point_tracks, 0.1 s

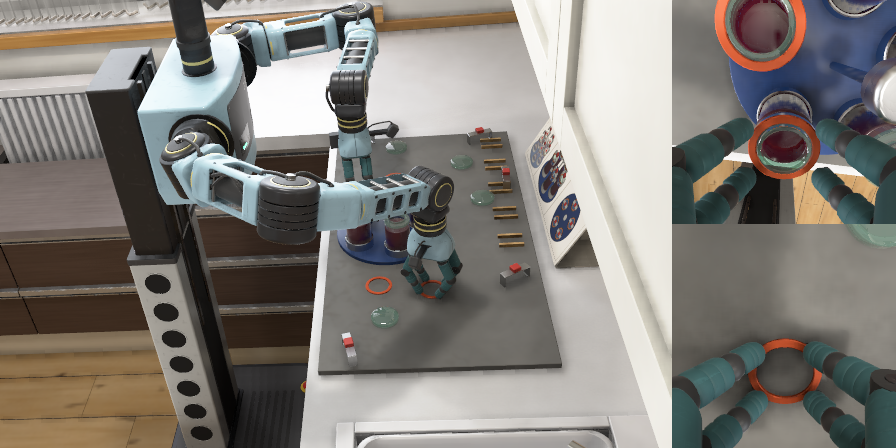R 184 114 1562, 10 80 59, -90 -18 39, 23, tips 19 -20 131, 19 20 132, -19 21 131, -19 -19 132. L 46 -88 1708, 10 80 60, 9 59 -80, 39, tips 18 28 131, 19 -27 131, -19 -27 131, -19 27 131. Base. Camera 1064, -9 -80 -59
0: (429.5, 232.9, 1.491)
1: (442.3, 285.1, 1.554)
2: (420.8, 280.3, 1.571)
3: (0.019, -0.020, 0.131)
4: (0.019, 0.020, 0.132)
5: (-0.019, 0.021, 0.131)
6: (-0.019, -0.019, 0.132)
10: (352.4, 131.3, 1.637)
11: (358.7, 188.7, 1.685)
12: (355.6, 173.3, 1.732)
13: (0.018, 0.028, 0.131)
14: (0.019, -0.027, 0.131)
15: (-0.019, -0.027, 0.131)
16: (-0.019, 0.027, 0.131)
base: (0.000, 0.000, 0.000)

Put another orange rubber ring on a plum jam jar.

0: (429.7, 233.7, 1.492)
1: (438.7, 285.0, 1.558)
2: (424.4, 281.9, 1.569)
3: (0.019, -0.012, 0.129)
4: (0.019, 0.010, 0.128)
5: (-0.019, 0.012, 0.129)
6: (-0.019, -0.008, 0.128)
10: (352.6, 131.3, 1.637)
11: (359.0, 189.3, 1.683)
12: (355.8, 172.9, 1.733)
13: (0.018, 0.029, 0.132)
14: (0.019, -0.029, 0.132)
15: (-0.019, -0.029, 0.131)
16: (-0.019, 0.029, 0.131)
